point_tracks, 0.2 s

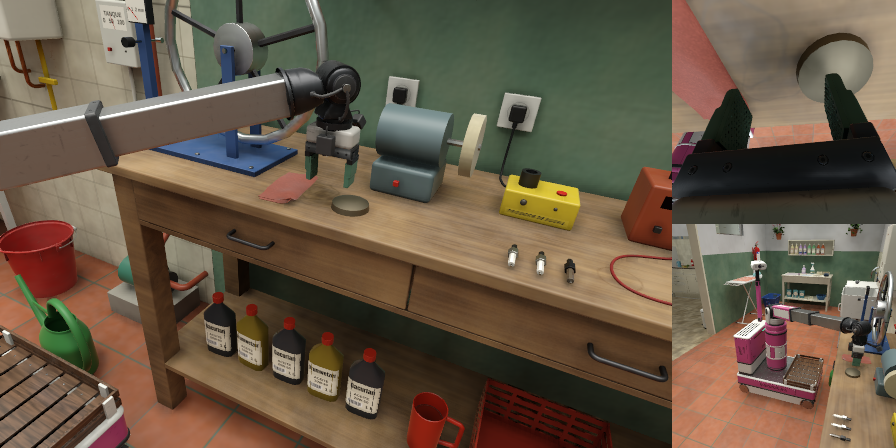R -12 -100 859, -8 88 48, 93 24 -29, 71. Camera 379, 7 -88 -48
0: (333.6, 116.2, 0.802)
1: (309.1, 170.1, 0.872)
2: (350.1, 179.0, 0.846)

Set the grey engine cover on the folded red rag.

0: (339.2, 118.5, 0.797)
1: (309.1, 171.4, 0.870)
2: (360.9, 182.8, 0.838)
